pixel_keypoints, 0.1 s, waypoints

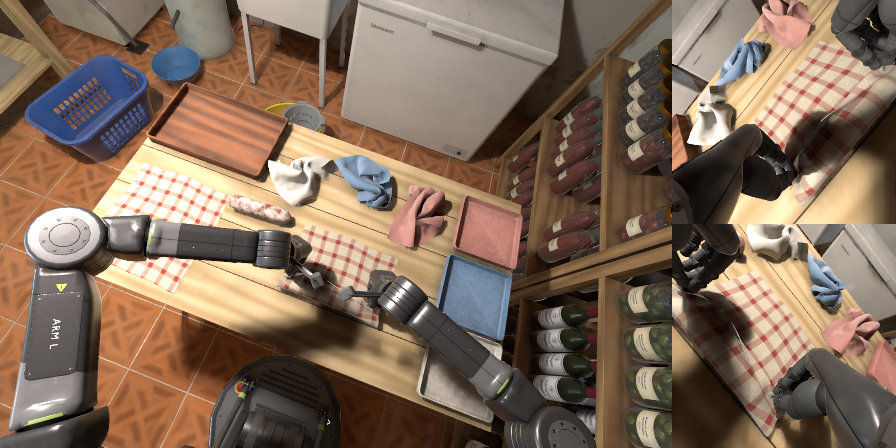R 91 193 810, -12 67 73, 4 -74 68, 0, tips 14 39 125, 21 49 125, 4 49 126, -13 47 122, -27 49 109. L -111 116 820, -28 61 74, -51 56 -65, 0, tips 14 -38 123, 21 -48 125, 4 -49 125, -13 -47 122, -28 -49 109. Base. Camera 858, 9 -38 -92

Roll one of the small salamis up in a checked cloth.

R545574499535618500535607500t502514495i499492498m500495498r500501500l500499500 L465528499454570500458563500t501495499i500503499m500500499r500500500l500499500 B500500500
